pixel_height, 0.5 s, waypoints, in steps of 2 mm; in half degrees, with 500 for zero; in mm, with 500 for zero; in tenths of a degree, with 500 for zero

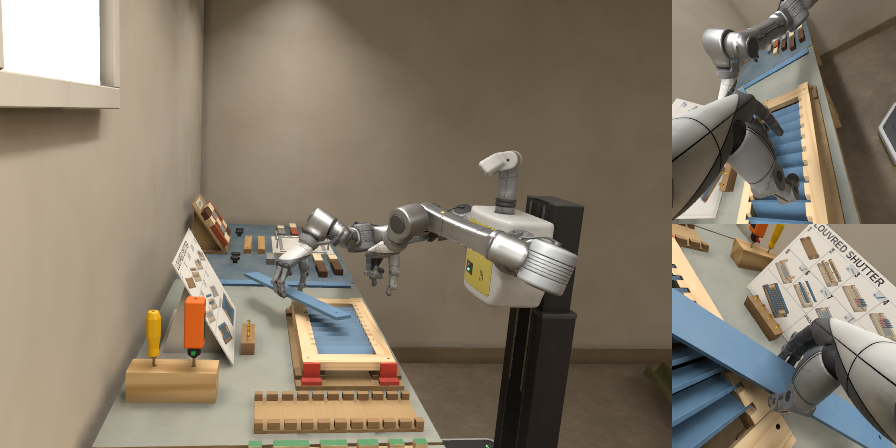R -102 531 1679, 0 100 -4, -79 -3 -61, 47, tips 13 18 134, 26 81 135, 7 81 135, -11 47 60. L 153 446 1498, -1 100 1, 47 1 -88, 40, tips 13 -12 129, 16 -90 130, 7 -47 80, -11 -44 71. Base. Camera 1475, 1 18 98, 100 -6 0

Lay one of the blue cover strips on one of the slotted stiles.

R297300475503543499485t500520496i499490499m499491498r500499500 L398288528500485499501t500500500i500501499m500500500r500500500
